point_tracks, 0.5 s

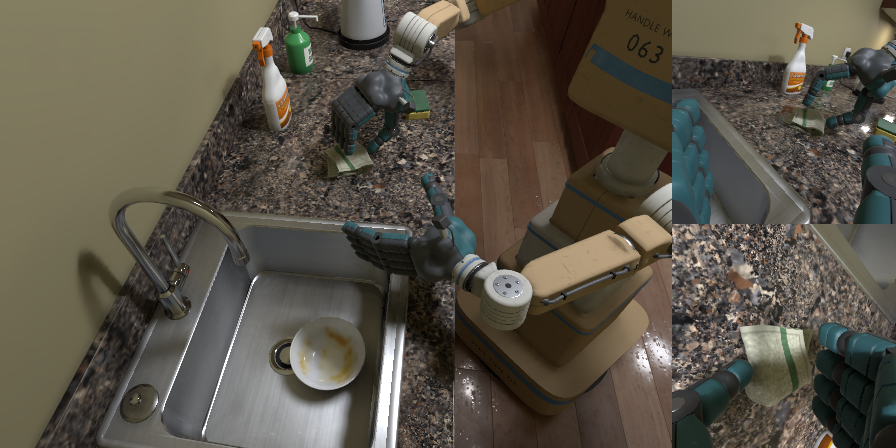R 57 -204 1080, -42 75 50, -83 -10 -55, 64, tips 0 -46 180, 43 44 183, 14 44 183, -14 44 183, -43 44 183. L 116 -20 864, -56 -53 64, 76 -63 15, 156, tips 0 97 180, 43 -93 183, 14 -93 183, -14 -93 183, -43 -93 183. Camera 1650, -8 -64 -77
0: (381.5, 95.2, 1.020)
1: (371.7, 142.8, 1.103)
2: (344.1, 135.7, 1.058)
3: (0.000, -0.046, 0.180)
4: (0.043, 0.044, 0.183)
5: (0.014, 0.044, 0.183)
6: (-0.014, 0.044, 0.183)
7: (-0.043, 0.044, 0.183)
10: (438.1, 247.2, 0.788)
11: (427.3, 184.8, 0.877)
12: (360.5, 241.5, 0.851)
13: (0.000, 0.097, 0.180)
14: (0.043, -0.093, 0.183)
15: (0.014, -0.093, 0.183)
16: (-0.014, -0.093, 0.183)
17: (-0.043, -0.093, 0.183)

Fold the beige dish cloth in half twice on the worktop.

0: (364.4, 93.6, 0.995)
1: (371.4, 139.6, 1.090)
2: (332.2, 138.7, 1.055)
3: (0.000, -0.056, 0.180)
4: (0.043, 0.052, 0.183)
5: (0.014, 0.052, 0.183)
6: (-0.014, 0.052, 0.183)
7: (-0.043, 0.052, 0.183)
10: (438.1, 247.2, 0.788)
11: (427.5, 184.8, 0.877)
12: (360.5, 241.5, 0.851)
